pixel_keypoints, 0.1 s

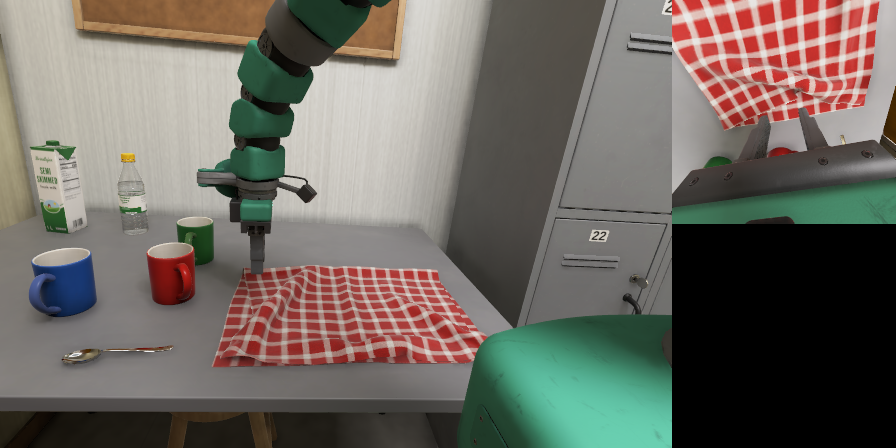R -140 67 626, -7 95 32, 15 32 -93, 40. Camera 362, 8 -95 -31

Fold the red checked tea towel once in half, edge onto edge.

R423457503423544503420564503
